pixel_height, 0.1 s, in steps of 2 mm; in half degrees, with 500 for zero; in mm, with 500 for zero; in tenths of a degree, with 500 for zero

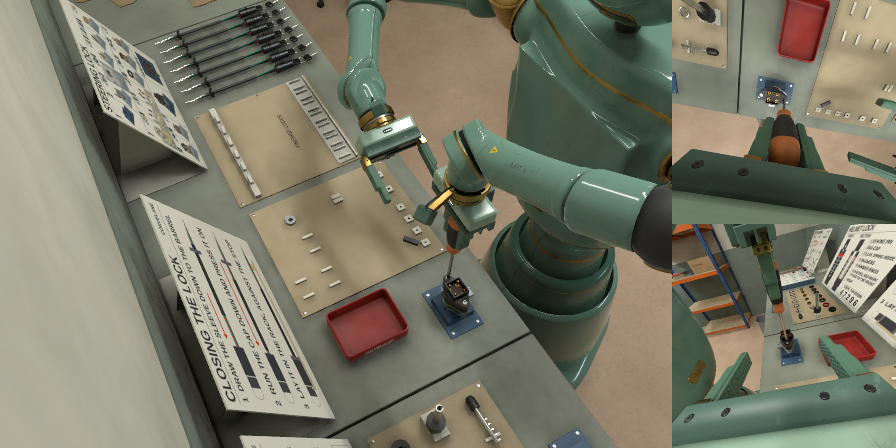R 93 923 716, 41 35 -84, -90 -1 -44, 95. L 157 890 587, 0 100 1, -42 -1 91, 29. Base. Camera 1919, -4 82 57, 100 5 0

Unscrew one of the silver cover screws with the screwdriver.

R410185498 L456235513499443499471
